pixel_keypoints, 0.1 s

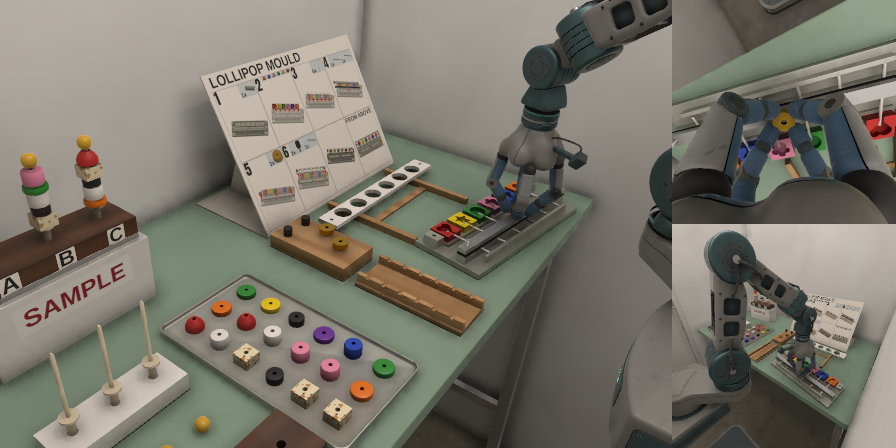R 336 -33 1088, -5 85 52, -96 -19 22, 20, tips 0 -19 157, 19 0 158, 0 20 157, -20 0 158. Base. Camera 1434, 4 -85 -52

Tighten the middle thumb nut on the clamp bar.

R695381500688473501673469499t500508496i487500494m500489495r513500494 B500500500
